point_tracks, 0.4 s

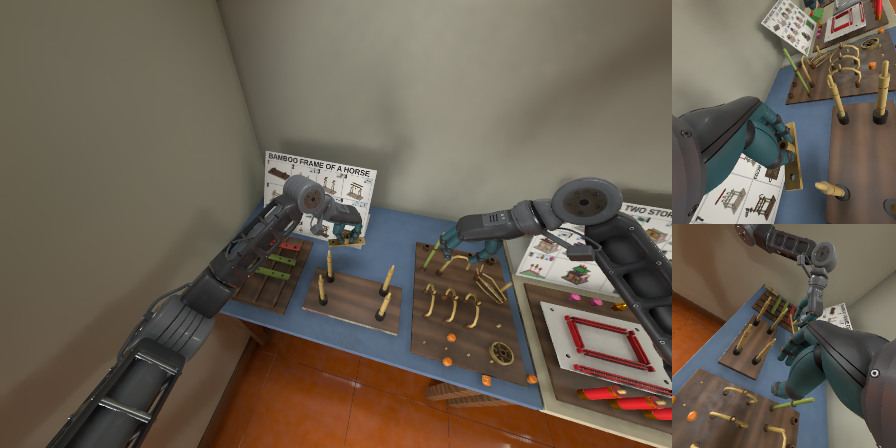R 286 74 511, 1 65 76, -94 -25 22, 36, tips 15 21 124, 24 73 126, 7 72 126, -10 40 66. L 31 41 660, 0 65 76, -93 28 -24, 11, tips 15 -34 124, 24 -59 125, 6 -61 125, -10 -41 58. Base. Camera 717, 0 -65 -76
0: (487.0, 220.9, 0.420)
1: (473.4, 258.8, 0.505)
2: (447.3, 252.0, 0.518)
3: (0.015, 0.021, 0.124)
4: (0.024, 0.073, 0.126)
5: (0.007, 0.072, 0.126)
6: (-0.010, 0.040, 0.066)
10: (347.4, 208.6, 0.568)
11: (340.7, 238.5, 0.656)
12: (350.5, 235.4, 0.664)
13: (0.015, -0.034, 0.124)
14: (0.024, -0.059, 0.125)
15: (0.006, -0.061, 0.125)
16: (-0.010, -0.041, 0.058)
base: (0.000, 0.000, 0.000)

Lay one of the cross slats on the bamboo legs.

0: (487.1, 221.0, 0.420)
1: (473.5, 258.8, 0.505)
2: (447.4, 252.0, 0.518)
5: (0.006, 0.072, 0.126)
10: (375.6, 209.6, 0.523)
11: (367.6, 242.1, 0.610)
12: (371.8, 237.6, 0.619)
13: (0.016, -0.041, 0.123)
14: (0.023, -0.055, 0.124)
15: (0.006, -0.058, 0.124)
16: (-0.010, -0.041, 0.059)
